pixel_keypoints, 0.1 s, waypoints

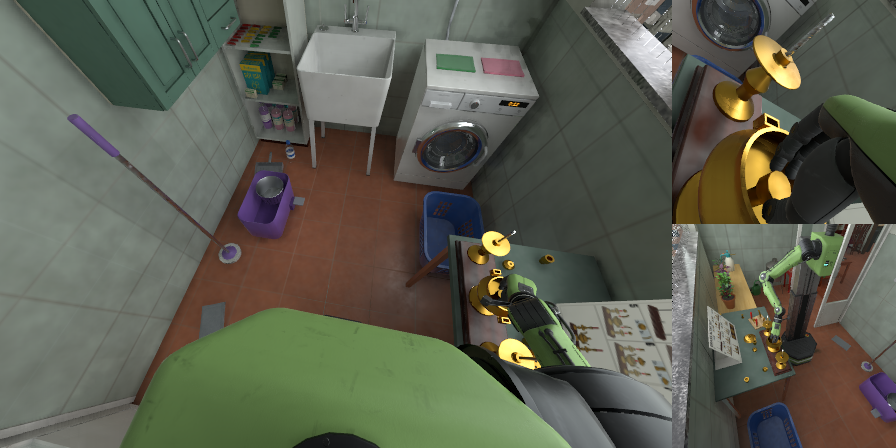R 515 216 688, 23 51 83, 54 -77 33, 26, tips 15 26 125, 24 66 126, 7 69 126, -10 40 66. Base. Camera 886, 0 -48 -88

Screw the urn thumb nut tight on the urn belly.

R679589504664610506665596500t501515495i499491497m499490497r500500500
